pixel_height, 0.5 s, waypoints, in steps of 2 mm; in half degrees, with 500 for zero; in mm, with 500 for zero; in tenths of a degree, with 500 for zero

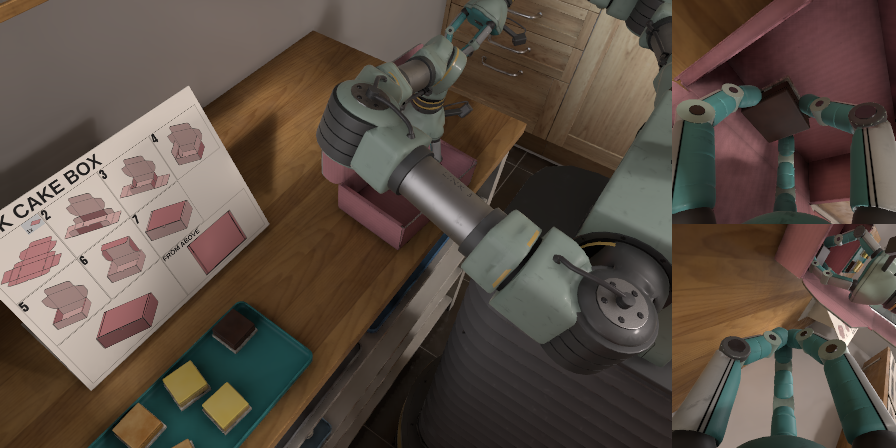R 256 672 988, -60 58 -55, -43 -81 -39, 0, tips 0 -3 146, 2 7 147, -8 4 146. L 158 769 783, -7 99 8, 72 11 -68, 46, tips 0 24 145, 31 -14 146, -31 -15 146. Base. Camera 1686, 1 78 62, 100 -1 0

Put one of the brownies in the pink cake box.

R452057507500500500533t500523484i472479473m529484475 L404165446500501500485t500500500i491501498m510502498 B500500500
